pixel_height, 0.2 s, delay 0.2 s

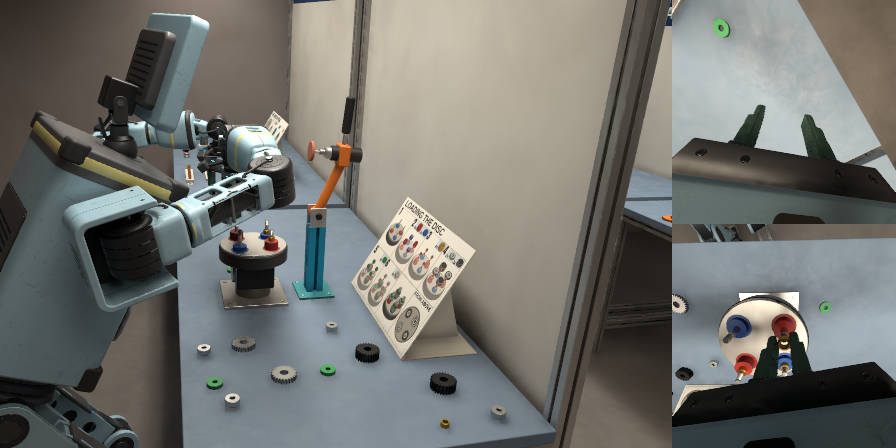R -240 499 1502, 0 100 0, -46 0 89, 17. L -341 526 1795, 0 100 0, -79 0 61, 52. Base. Camera 719, 2 32 95, 100 -6 0

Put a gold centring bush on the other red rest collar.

R235215215500500500483
